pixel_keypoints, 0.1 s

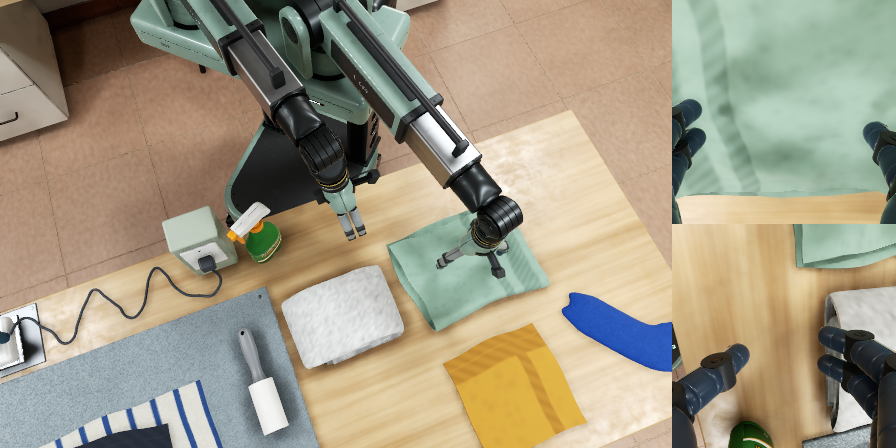R 29 -12 1065, 22 46 86, 31 80 -51, 50, tips 0 -34 146, 12 32 147, -12 33 147. L 296 70 1116, 4 33 94, -96 29 -6, 118, tips 0 68 146, 12 -67 147, -12 -67 146. Camera 2008, -2 -34 -94

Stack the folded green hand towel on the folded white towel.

R500445500508473498517508502t500500500i500500500m500500500 L645525506603568503660530507i500500500m500500500
